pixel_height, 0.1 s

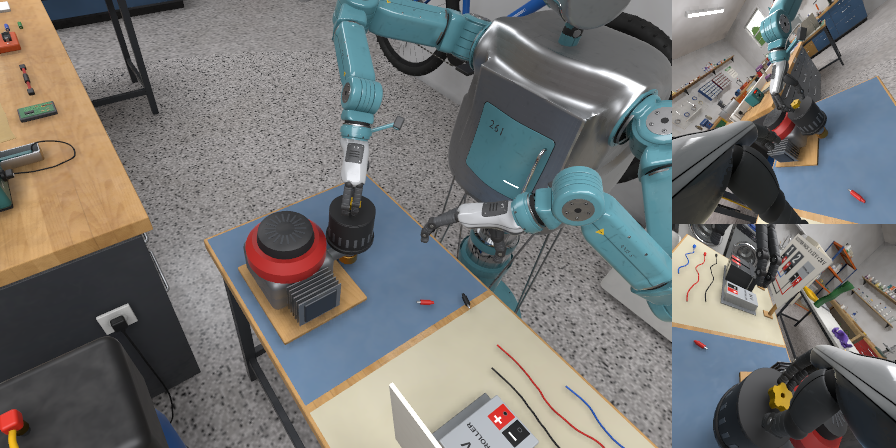R 64 638 678, 0 100 2, -18 2 -98, 42, tips 15 18 125, 21 75 125, 4 75 125. L 258 592 514, -10 99 3, 94 11 -32, 96, tips 15 21 118, 21 -115 119, 4 -116 120. Base. Camera 846, 3 72 69, 100 -4 0

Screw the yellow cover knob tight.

R352200208499462500501t500500500i500500500m500500500 L461246253500500500500t500499500i500500499m500500500 B500500500
